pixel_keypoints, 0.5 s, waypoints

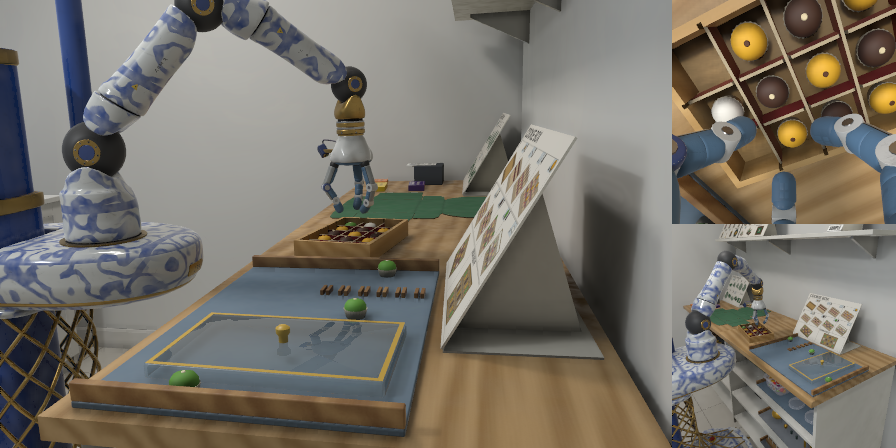R 38 -40 1273, 4 98 19, 97 -9 22, 43, tips 0 -30 146, 25 15 146, -25 15 147. Base. Camera 307, -4 -98 -19

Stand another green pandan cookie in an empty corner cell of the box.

R532392385517485404552486371t500500500i501501500m500500500 B500500500
